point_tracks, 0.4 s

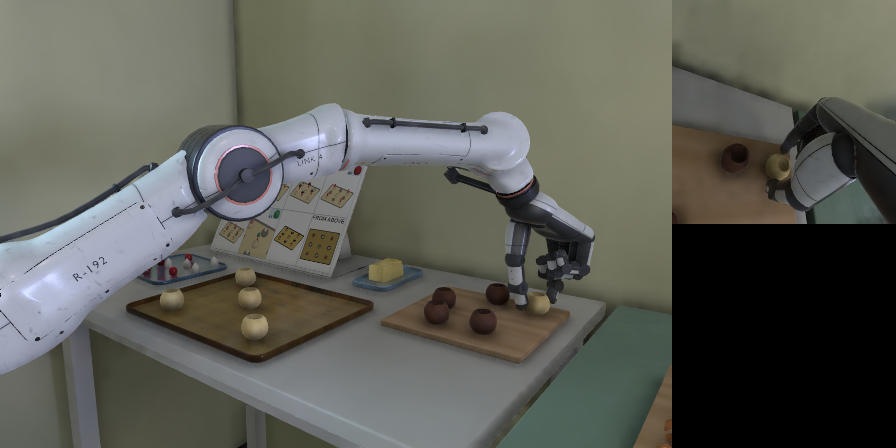R 346 122 924, 0 98 18, 90 -8 44, 27, tips 21 33 177, 22 100 179, 9 61 105, -14 57 94, -31 56 85. Base. Camera 343, -1 -98 -19
0: (540.9, 225.2, 0.901)
1: (526.1, 295.7, 0.913)
2: (546.1, 291.9, 0.934)
3: (0.021, 0.033, 0.177)
4: (0.022, 0.100, 0.179)
5: (0.009, 0.061, 0.105)
6: (-0.014, 0.057, 0.094)
7: (-0.031, 0.056, 0.085)
base: (0.000, 0.000, 0.000)

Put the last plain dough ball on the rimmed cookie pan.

0: (540.8, 229.1, 0.902)
1: (530.5, 298.6, 0.919)
2: (541.8, 296.3, 0.930)
3: (0.022, 0.039, 0.177)
4: (0.022, 0.092, 0.179)
5: (0.009, 0.061, 0.106)
6: (-0.014, 0.057, 0.093)
7: (-0.030, 0.056, 0.085)
